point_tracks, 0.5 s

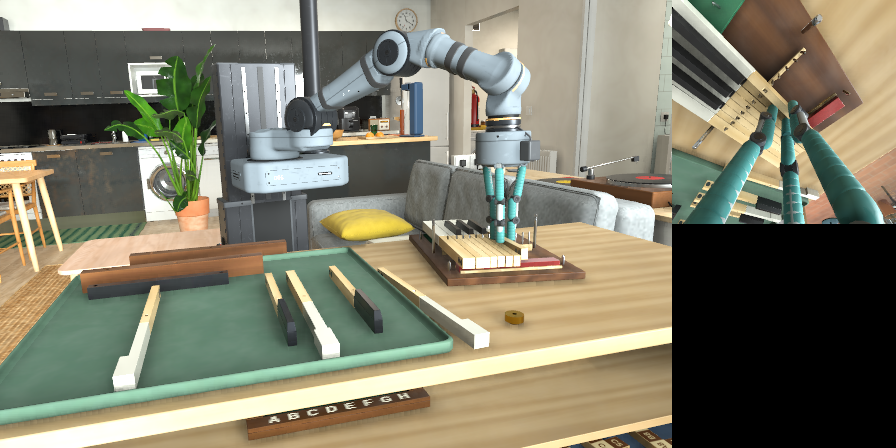R 325 20 976, 4 99 17, 100 -5 4, 20. Base. Camera 303, -4 -98 -21
0: (501.4, 171.9, 0.956)
1: (490.6, 233.8, 0.975)
2: (510.8, 232.7, 0.977)
base: (0.000, 0.000, 0.000)

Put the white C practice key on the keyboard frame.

0: (501.5, 171.8, 0.956)
1: (487.8, 233.8, 0.975)
2: (513.7, 232.5, 0.977)
